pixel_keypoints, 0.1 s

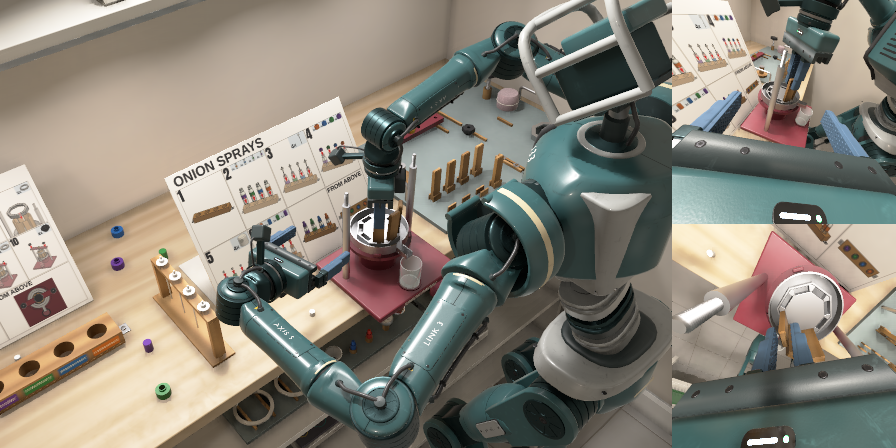R 84 -12 1351, 1 73 69, 7 -69 73, 19. L -35 39 1236, 58 -39 72, 81 37 -45, 109. Base. Camera 1057, -3 -74 -67

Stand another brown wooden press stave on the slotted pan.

R544406491542492490542468493 L436576500
